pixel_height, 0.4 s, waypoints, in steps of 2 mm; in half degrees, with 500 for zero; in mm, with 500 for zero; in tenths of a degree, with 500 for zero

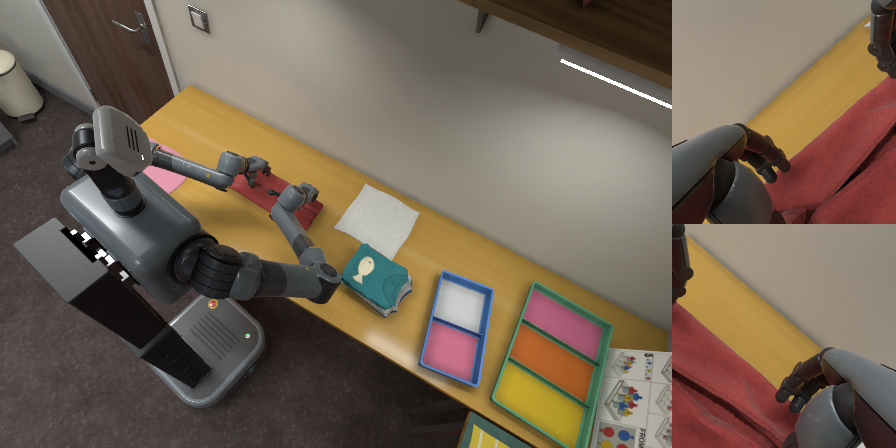R 10 1239 808, 1 100 4, 45 -4 89, 46, tips 17 15 124, 26 78 125, 6 78 125, -15 78 121. L -165 1239 905, 2 100 3, -57 3 -82, 63, tips 17 -7 124, 27 -87 125, 6 -86 124, -16 -87 121. Base. Camera 2115, 10 86 50, 99 -11 0

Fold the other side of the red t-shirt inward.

R301205424500505500499t500499500i500500500m500500500r500500500 L258182424500495500501t500499500i500500500m500501500r500500500 B500500500
